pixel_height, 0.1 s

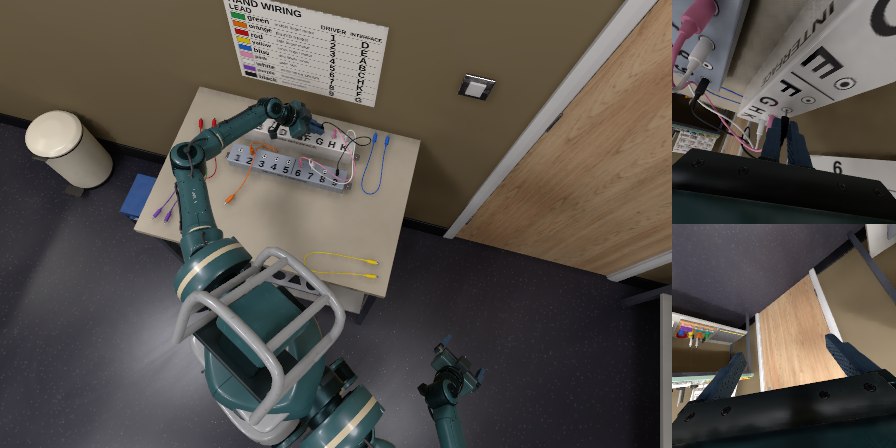R 387 1245 91, 52 71 48, -68 0 73, 110. L -17 1236 801, 69 71 13, -18 0 98, 10. Base. Camera 1344, 3 93 35, 100 -3 0

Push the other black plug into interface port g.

R463354099 L319129103500500500490 B500500500
